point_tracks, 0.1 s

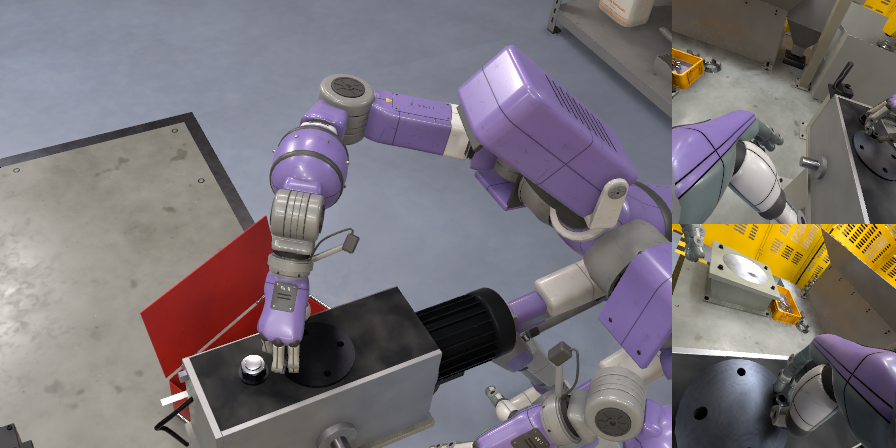R -69 199 1278, -5 70 72, -19 70 -69, 14, tips 16 32 123, 24 63 125, 6 60 124, -10 43 56. L 178 275 1169, -41 0 91, 69 -66 31, 96, tips 15 12 123, 21 -106 124, 4 -106 125, -13 -107 122. Camera 1690, 4 -70 -71
0: (290.1, 304.7, 1.193)
1: (292.0, 345.6, 1.290)
2: (286.9, 363.9, 1.267)
3: (0.016, 0.032, 0.123)
4: (0.024, 0.063, 0.125)
5: (0.006, 0.060, 0.124)
6: (-0.010, 0.043, 0.056)
10: (517.0, 442.9, 1.059)
11: (490.9, 392.1, 1.187)
12: (436.9, 453.3, 1.151)
13: (0.015, 0.012, 0.123)
14: (0.021, -0.106, 0.124)
15: (0.004, -0.106, 0.125)
16: (-0.013, -0.107, 0.122)

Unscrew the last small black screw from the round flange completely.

0: (290.8, 304.6, 1.193)
1: (297.6, 346.8, 1.289)
2: (283.1, 362.4, 1.268)
5: (0.006, 0.061, 0.124)
6: (-0.010, 0.042, 0.058)
10: (517.1, 442.7, 1.059)
11: (490.9, 392.0, 1.186)
12: (436.9, 453.2, 1.150)
